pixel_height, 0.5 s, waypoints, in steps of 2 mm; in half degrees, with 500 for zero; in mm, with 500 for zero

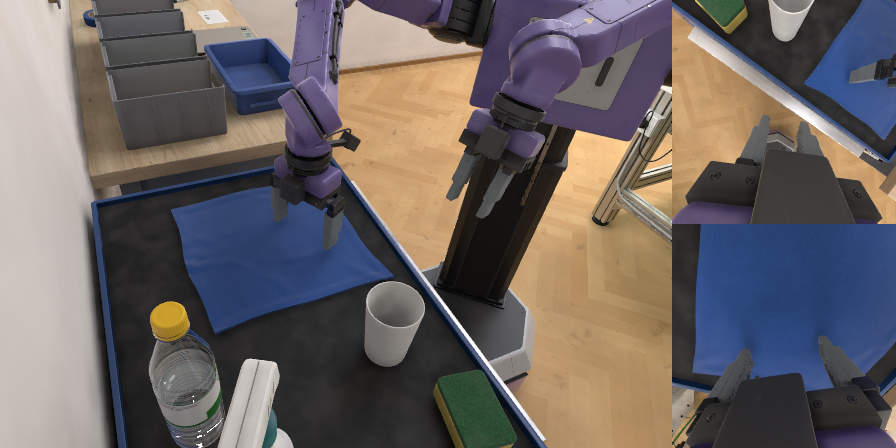R -17 540 584, -2 100 -2, -81 0 59, 94. L 225 433 542, -26 94 -22, -75 -5 66, 40. Camera 1533, 4 67 74, 100 -6 0

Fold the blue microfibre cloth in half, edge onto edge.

R255262511464515532500 L407230521474534523500
